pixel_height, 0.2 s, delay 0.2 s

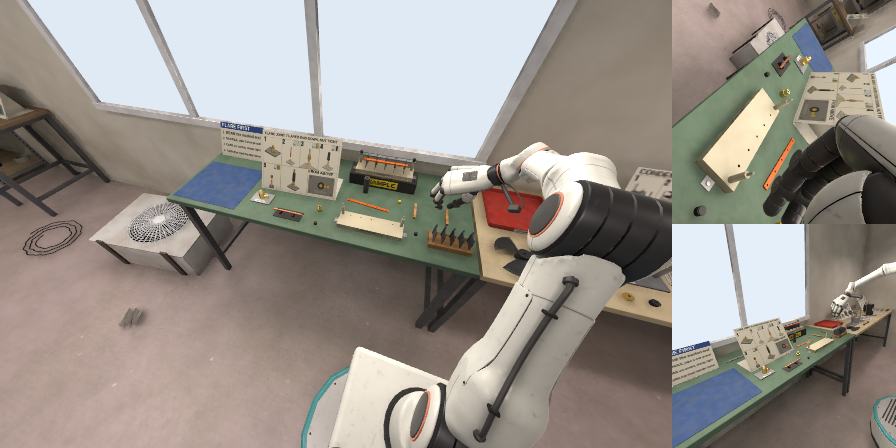R 411 577 615, 10 93 34, -95 0 30, 13, tips 21 49 176, 34 84 178, 9 84 178, -14 57 94, -30 56 84. Base. Head 20 48. Camera 796, 0 75 67, 100 0 0

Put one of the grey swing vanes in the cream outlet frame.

R443207202500500500499t500500500i500500500m500500500r500500500l501500500 B500500500 E499500
